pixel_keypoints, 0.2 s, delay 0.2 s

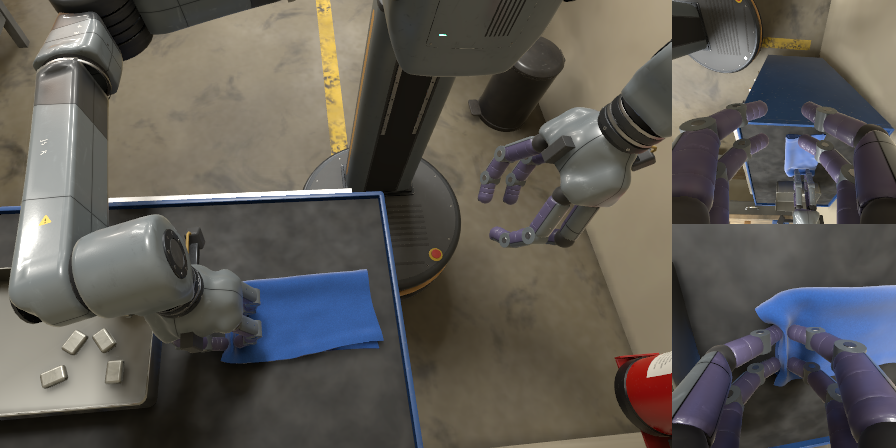R -155 150 635, 10 42 90, 99 -16 -3, 4, tips 22 -10 177, 22 14 178, -22 12 177, -22 -14 177. L 234 -14 593, -32 45 83, 12 89 -43, 39, tips 22 29 176, 22 -29 176, -22 -28 176, -22 28 176. Camera 666, 7 -44 -89

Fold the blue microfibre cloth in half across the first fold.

R369615482390649485403646486t500508496i500488495m500487495r500513495 L737410500t500501499i500499500m500501500r500499500
